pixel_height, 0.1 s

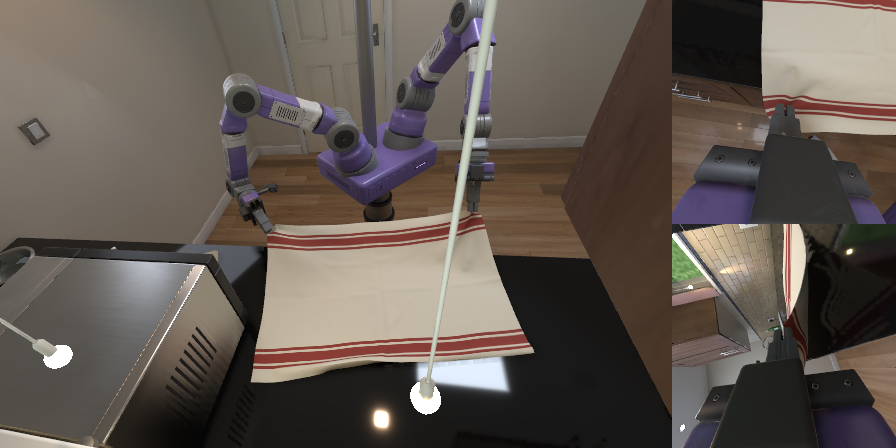R -286 642 695, 53 20 -82, -11 98 17, 2. L 308 634 698, -10 78 -62, -99 0 16, 2. Camera 754, -9 68 73, 99 13 0

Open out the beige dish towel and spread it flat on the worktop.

R272229074501497500502 L467210084510500499502
